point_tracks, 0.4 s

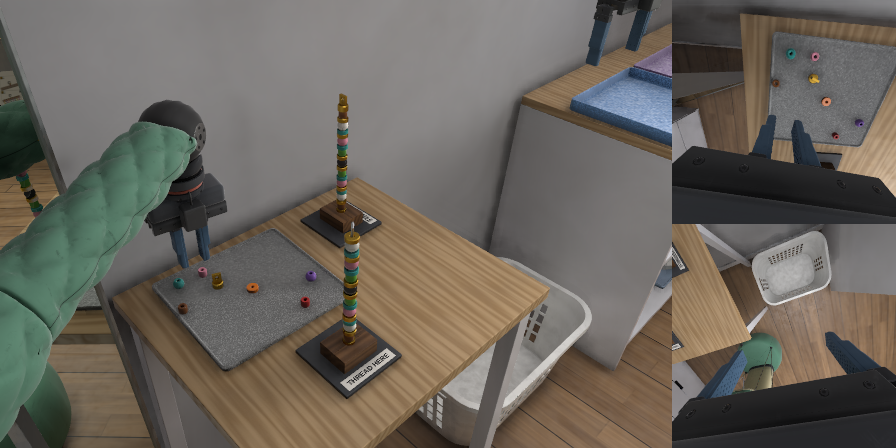R 478 -298 990, -1 80 60, 80 -35 49, 110. L -220 48 889, -1 80 59, 83 -32 45, 23. Base. Camera 712, 1 -80 -60
0: (635.7, -24.9, 0.918)
1: (591.1, 57.2, 0.958)
2: (634.0, 41.7, 1.022)
10: (180.5, 188.5, 0.817)
11: (205.5, 249.1, 0.898)
12: (179.0, 258.9, 0.879)
base: (0.000, 0.000, 0.000)

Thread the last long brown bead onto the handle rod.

0: (635.8, -24.6, 0.918)
1: (591.2, 57.4, 0.958)
2: (634.1, 42.0, 1.022)
10: (165.9, 222.0, 0.865)
11: (190.4, 276.3, 0.947)
12: (165.4, 286.7, 0.926)
